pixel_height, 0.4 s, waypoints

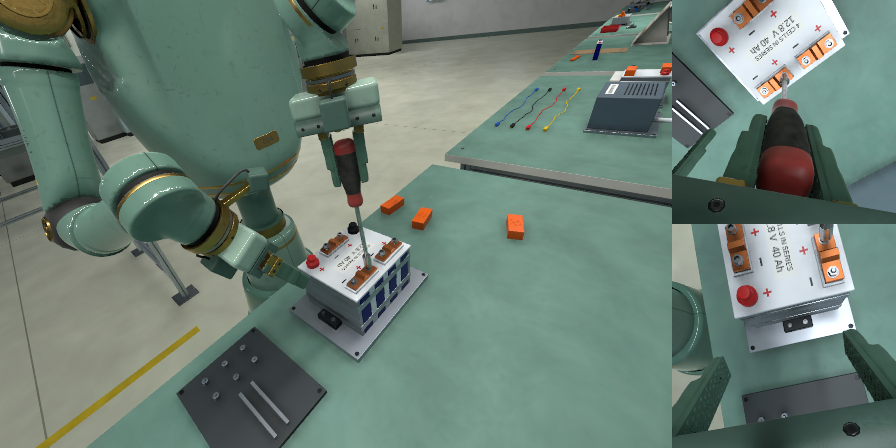R -137 304 346, 34 86 37, 73 0 -68, 94. L -9 194 403, 6 100 -5, 100 -6 -4, 29. Base. Camera 504, -9 57 82, 99 15 0

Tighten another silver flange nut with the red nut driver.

R278265200 L350174311494400505490
